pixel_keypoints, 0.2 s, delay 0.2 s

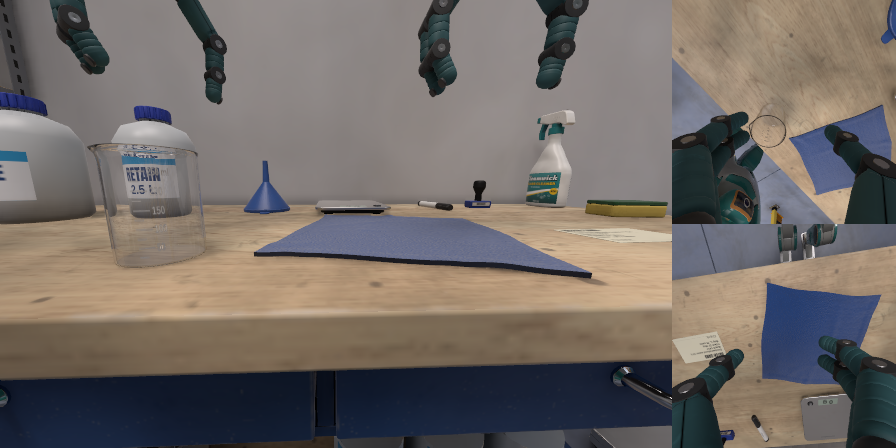R 150 -147 217, 0 98 18, -100 -1 4, 83, tips 0 -54 146, 12 46 147, -12 46 147. L -184 -158 232, 0 98 18, 61 -14 78, 84, tips 0 54 146, 12 -47 147, -12 -47 147. Camera 966, 0 -98 -17

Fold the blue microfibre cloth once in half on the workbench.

R691094375715290381625296399t500514500i500482500m500482500 L352107450385313447340264466t500487500i500518500m500518500
